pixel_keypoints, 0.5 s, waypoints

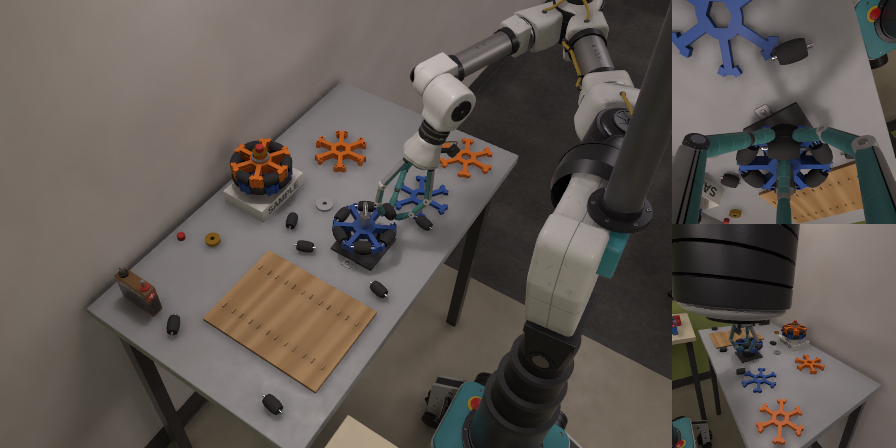R 124 -30 1405, -34 72 60, -7 62 -78, 27, tips 0 -19 199, 16 9 199, -20 11 199. Base. Camera 1931, 0 -65 -76

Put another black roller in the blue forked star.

R576420506554475501554488509t500503499i492500498m510495498 B500500500
